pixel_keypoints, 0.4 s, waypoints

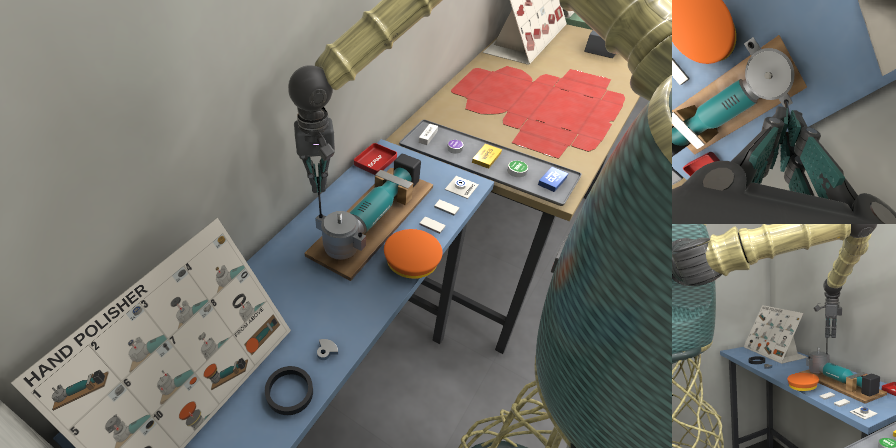R -41 -100 1136, 4 71 70, -99 10 -4, 4. Base. Camera 929, -4 -71 -71

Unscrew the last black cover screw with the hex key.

R474372502480434506475440500 B500500500
